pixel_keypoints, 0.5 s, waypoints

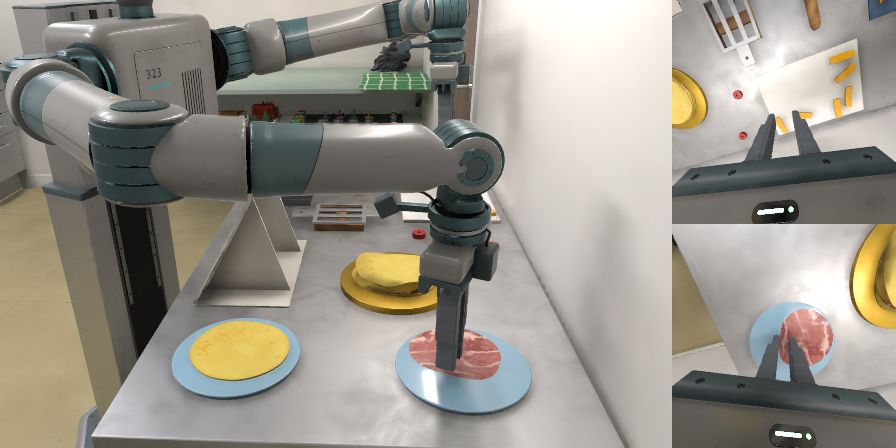R 143 164 715, 3 91 41, 46 -37 80, 17. L 225 -164 1156, 7 92 39, 26 -39 88, 31. Camera 478, -2 -91 -41

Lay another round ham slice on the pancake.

R613583502604717505612695500 L608291500
